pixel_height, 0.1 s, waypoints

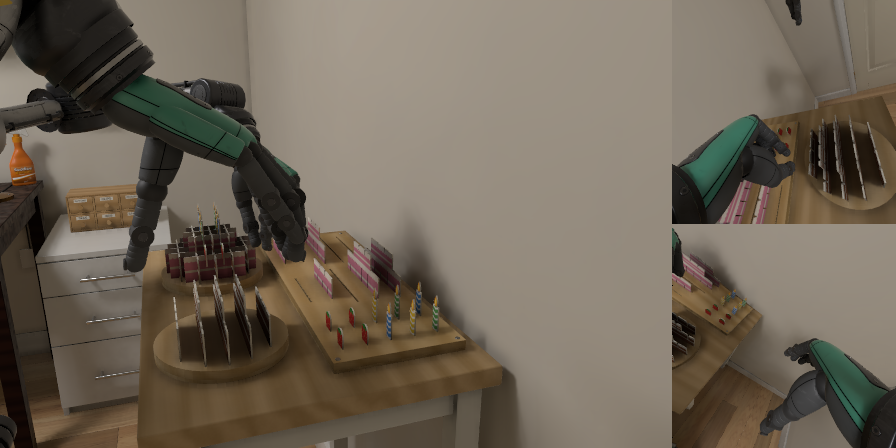R -98 140 417, 0 100 0, 95 0 31, 96, tips 15 -12 123, 21 106 124, 4 106 125, -13 107 122, -28 104 102. L -106 235 735, 1 99 -11, -73 8 68, 2, tips 15 -34 124, 16 -58 127, 6 -44 74, -10 -41 65, -21 -40 59. Base. Camera 355, 0 28 96, 100 1 0

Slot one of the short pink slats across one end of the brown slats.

R213247214500500500500 L264225115502469500503t500501500i500497499m500500500r500501501l500501501 B500499500
